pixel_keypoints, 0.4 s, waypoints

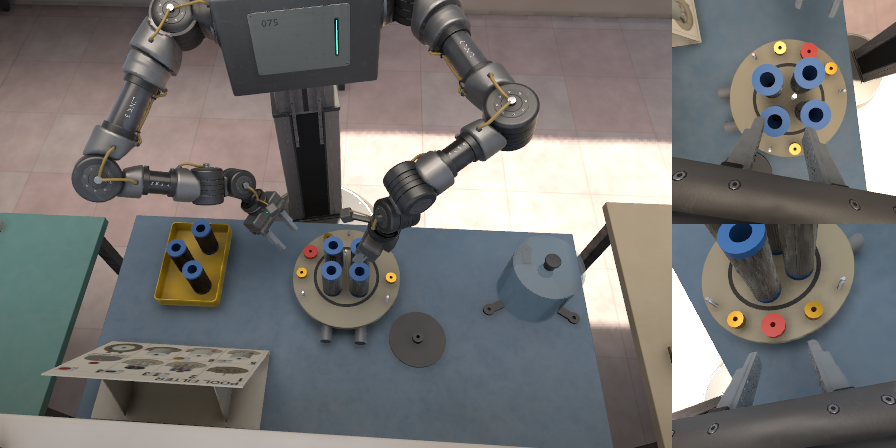R -132 32 1372, 53 63 57, -46 77 -44, 54. L 63 62 1207, -28 41 87, 43 -76 50, 44. Base. Camera 1319, -2 -50 -86

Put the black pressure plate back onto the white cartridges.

R423473500 L585565540557580526559616524 B500500500
